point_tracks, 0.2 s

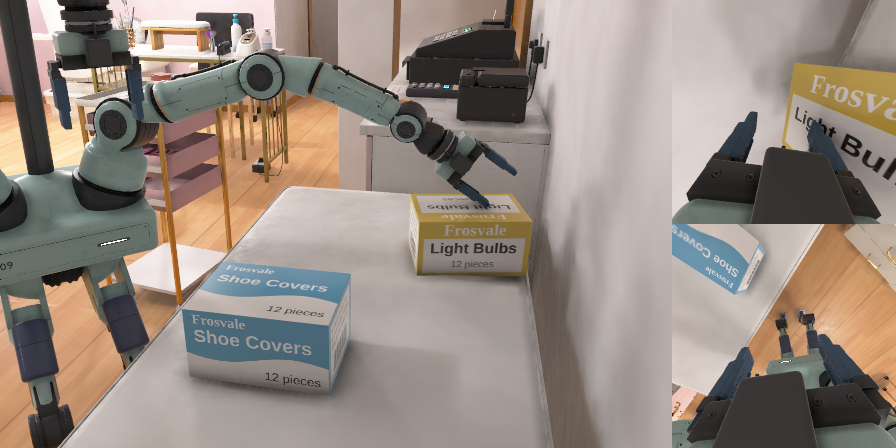R -352 -164 936, 1 92 39, -84 21 -50, 94. L 327 -79 1263, 82 55 16, -57 74 37, 73. Camera 583, -1 -92 -39
0: (88.8, 31.4, 0.890)
1: (139.3, 109.7, 0.964)
2: (61.5, 119.3, 0.908)
10: (448.9, 150.6, 1.244)
11: (480.7, 201.4, 1.280)
12: (511.0, 166.6, 1.246)

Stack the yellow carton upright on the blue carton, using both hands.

0: (89.7, 31.7, 0.890)
1: (140.0, 109.9, 0.964)
2: (62.3, 119.5, 0.908)
10: (447.7, 153.8, 1.246)
11: (478.9, 204.8, 1.282)
12: (509.6, 169.9, 1.248)
